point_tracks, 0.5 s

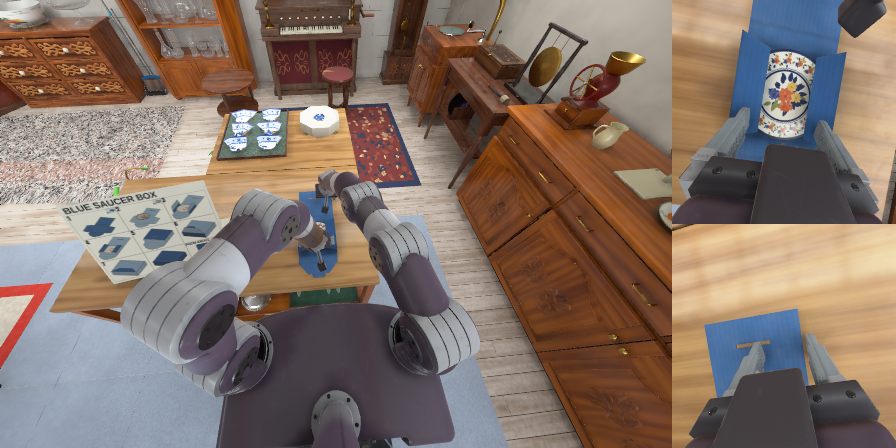R -45 -123 1016, -9 14 99, 99 -6 10, 60. L -71 70 860, -3 13 99, 100 -7 4, 94. Base. Camera 799, 0 -55 -83
0: (326.5, 187.9, 0.897)
1: (316.2, 196.2, 1.012)
2: (333.9, 195.3, 1.020)
10: (314.6, 239.4, 0.741)
11: (331.2, 240.3, 0.863)
12: (301.5, 242.4, 0.858)
base: (0.000, 0.000, 0.000)

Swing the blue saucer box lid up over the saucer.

0: (326.1, 188.6, 0.901)
1: (315.8, 196.7, 1.016)
2: (333.5, 195.8, 1.024)
10: (314.7, 240.1, 0.745)
11: (331.3, 241.1, 0.866)
12: (301.6, 243.0, 0.862)
